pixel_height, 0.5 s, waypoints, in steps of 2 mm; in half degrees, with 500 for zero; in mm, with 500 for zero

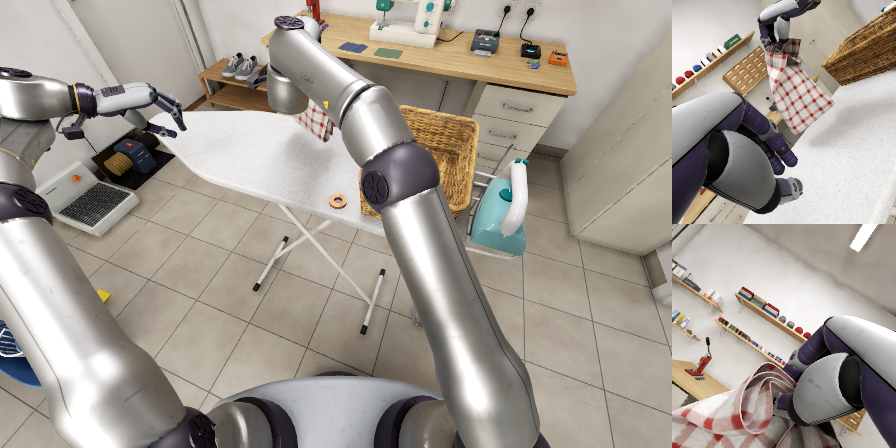R -72 276 730, 9 60 80, 6 -80 60, 0, tips 19 42 138, 23 60 139, 5 58 139, -12 55 134. L -392 391 592, 34 89 31, -75 45 -48, 12, tips 17 -37 137, 24 -66 138, 6 -66 138, -13 -67 134. Camera 1436, 0 79 61, 100 0 0

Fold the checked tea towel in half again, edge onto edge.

R305060573500501500499t504546475i498471486m500486491r501498499 L174127523500500500499t500500500i500500499m500500500r500500500
